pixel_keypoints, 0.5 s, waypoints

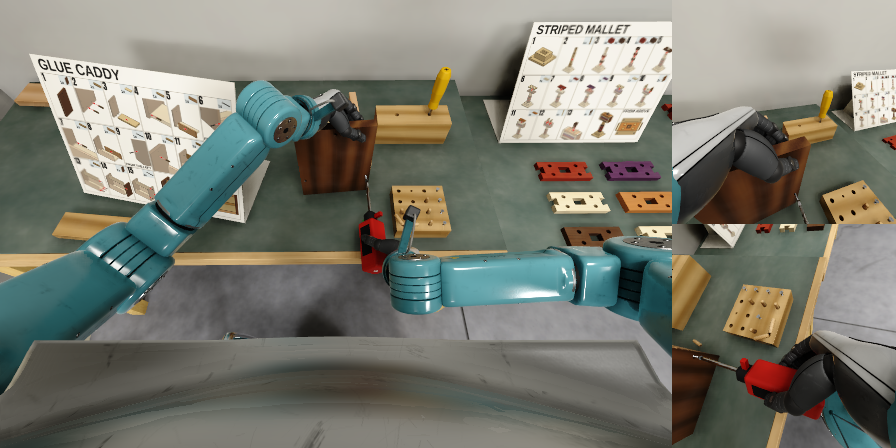R 83 37 604, -54 -28 79, 75 27 61, 36, tips 15 20 124, 21 70 125, 4 71 125. L 46 -179 573, 67 34 66, 4 87 -49, 11, tips 16 -35 124, 21 -61 125, 6 -61 125. Base. Head 0 62. Camera 1410, 0 -47 -88

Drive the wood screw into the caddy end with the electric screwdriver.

R583555504532517510545525495t508533490i499478493m500488496 L480311516523375518522364509t503458475i499529485m499516493 B500500500
